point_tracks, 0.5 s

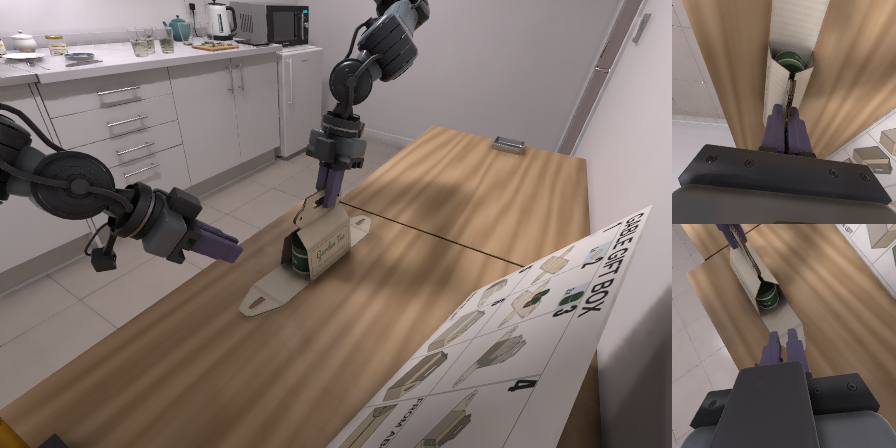R -161 37 512, 60 38 71, 51 50 -70, 12. L -19 -46 642, -20 91 36, 81 37 -46, 8. Base. Camera 451, 6 -83 -56
0: (149.8, 216.4, 0.427)
1: (224.9, 241.8, 0.523)
2: (231.1, 253.6, 0.501)
10: (338.0, 134.7, 0.599)
11: (330.8, 201.0, 0.636)
12: (319.0, 196.0, 0.649)
base: (0.000, 0.000, 0.000)

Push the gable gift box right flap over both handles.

0: (141.6, 258.7, 0.407)
1: (212.5, 273.6, 0.514)
2: (222.8, 285.3, 0.495)
10: (340.5, 132.8, 0.603)
11: (331.6, 198.7, 0.637)
12: (320.8, 194.3, 0.649)
